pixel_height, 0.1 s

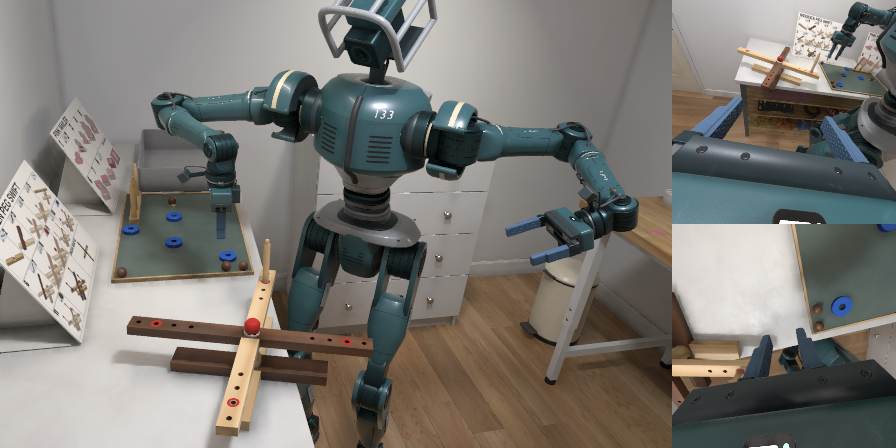R -221 624 1181, 0 100 0, -22 0 98, 34. L 435 494 984, -92 37 -12, -12 0 99, 110. Base. Camera 796, 4 44 90, 100 -10 0

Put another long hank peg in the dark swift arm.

R208220172501500500500 L522243302 B500500500
